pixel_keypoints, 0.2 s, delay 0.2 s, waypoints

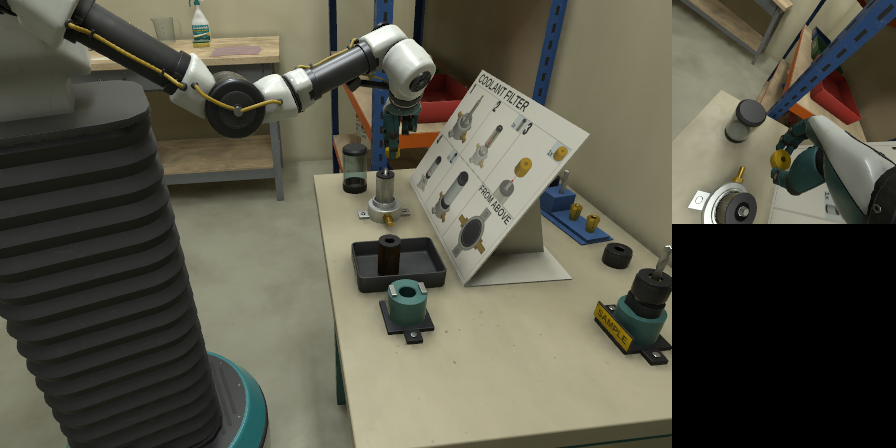R 122 -163 977, 2 85 53, 4 -53 85, 24, tips 15 26 124, 23 65 125, 5 66 125, -10 41 57, -22 41 52. Base. Camera 491, -2 -86 -52

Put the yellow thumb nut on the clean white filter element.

R555298465554388473551379462t502519494i499489497m500491497r500500499l500500500 B500500500
